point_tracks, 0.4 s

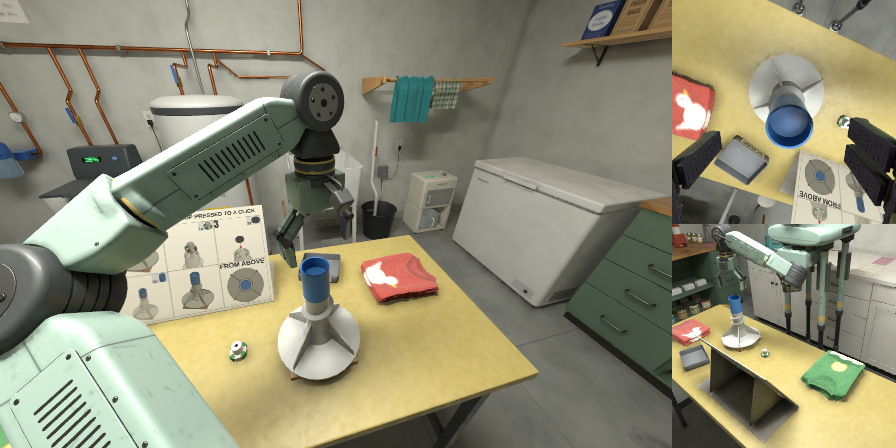R -33 45 430, 0 86 51, -81 30 -50, 114. Base. Camera 1369, 0 -86 -52
0: (314.9, 187.7, 0.369)
1: (345.2, 234.9, 0.464)
2: (285.8, 259.6, 0.397)
base: (0.000, 0.000, 0.000)

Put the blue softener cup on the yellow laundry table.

0: (310.1, 200.0, 0.384)
1: (334.8, 245.5, 0.473)
2: (289.7, 265.3, 0.420)
